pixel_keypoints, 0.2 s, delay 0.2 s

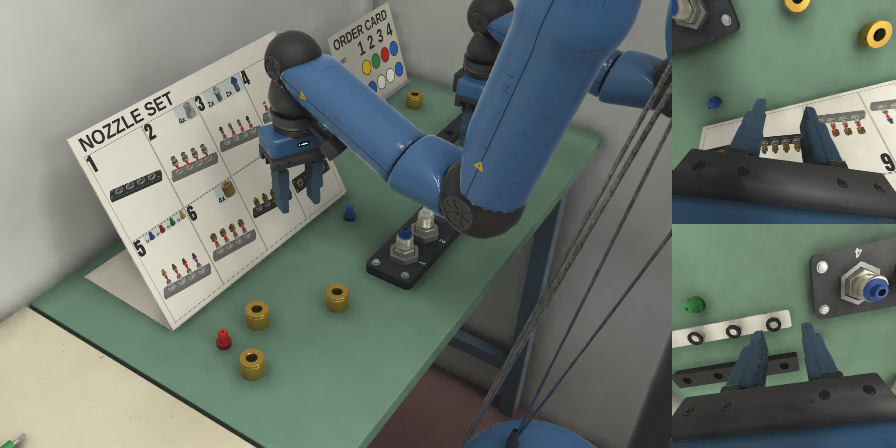R 246 -158 1395, -1 79 61, -57 50 -65, 40. L -57 -40 1167, 0 79 62, -89 28 -36, 40. Base. Camera 812, 1 -79 -62

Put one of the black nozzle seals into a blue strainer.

R645286518644364518629385518 L459355500 B500500500
